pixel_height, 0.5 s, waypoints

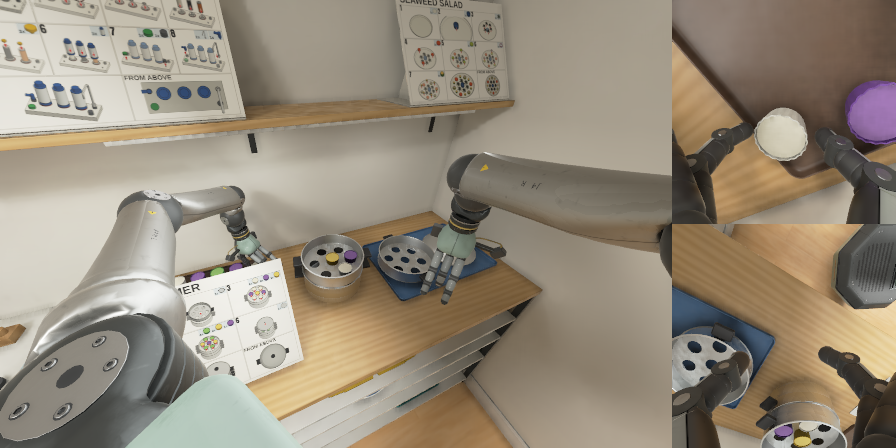R 285 447 408, 0 100 0, -56 0 -83, 65, tips 0 -42 145, 23 102 129, 0 40 147, -23 102 129. L -314 650 618, 16 98 -7, -92 17 36, 58, tips 0 39 145, 23 -102 129, 0 -37 147, -23 -102 129. Base. Head 36 35. Camera 686, 0 58 81, 100 0 0

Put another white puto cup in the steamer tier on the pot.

R443270239500500500501t500500500i500500501m500500500r500500501 L255265037500500500487t500493500i500500500m500507500r500500500 B500500500 E499500
